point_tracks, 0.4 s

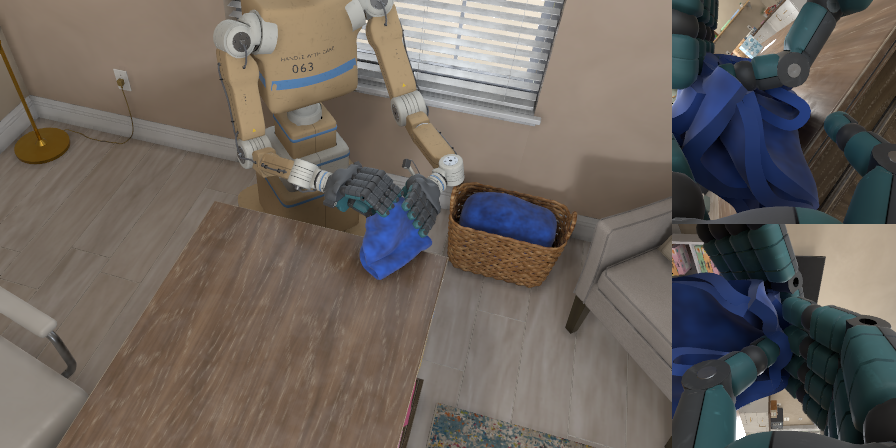R 136 -54 1715, 87 33 -38, -4 -71 -71, 0, tips 0 -16 181, 43 9 184, 14 9 184, -14 9 184, -43 9 184. L 154 -4 1789, -71 58 -40, -46 6 89, 146, tips 0 56 180, 43 -116 171, 14 -116 171, -14 -116 171, -43 -116 172. Camera 2145, 0 -68 -73
0: (346.8, 189.0, 1.761)
1: (385.9, 205.6, 1.722)
2: (386.0, 200.1, 1.708)
3: (0.000, -0.016, 0.181)
4: (0.043, 0.009, 0.184)
5: (0.014, 0.009, 0.184)
6: (-0.014, 0.009, 0.184)
7: (-0.043, 0.009, 0.184)
10: (418.5, 197.1, 1.838)
11: (375.1, 223.1, 1.863)
12: (406.8, 219.5, 1.716)
13: (0.000, 0.056, 0.180)
14: (0.043, -0.116, 0.171)
15: (0.014, -0.116, 0.171)
16: (-0.014, -0.116, 0.171)
17: (-0.043, -0.116, 0.172)

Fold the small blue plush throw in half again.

0: (343.8, 187.1, 1.766)
1: (382.6, 204.0, 1.729)
2: (382.8, 198.6, 1.715)
3: (0.000, 0.001, 0.175)
4: (0.043, 0.002, 0.181)
5: (0.014, 0.002, 0.181)
6: (-0.014, 0.002, 0.181)
7: (-0.043, 0.002, 0.181)
10: (419.7, 196.6, 1.837)
11: (376.6, 223.1, 1.863)
12: (407.8, 219.0, 1.716)
14: (0.043, -0.116, 0.172)
15: (0.014, -0.116, 0.172)
16: (-0.014, -0.116, 0.172)
